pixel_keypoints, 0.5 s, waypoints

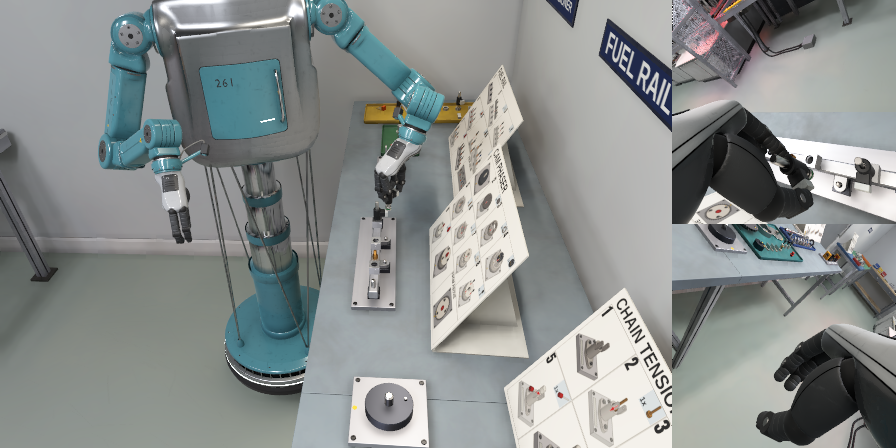R -341 15 1176, 6 81 58, 17 57 -80, 37, tips 15 21 124, 21 73 125, 4 73 125. L 131 -73 1232, 10 75 66, 73 -50 46, 21, tips 16 -20 124, 16 -66 125, 7 -45 62. Base. Camera 1704, -6 -81 -58

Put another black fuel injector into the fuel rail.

R338442500351497502350520498t500500500i500500500m500500500 L538412492549474482539477498t501480496i503519494m500500500 B500500500
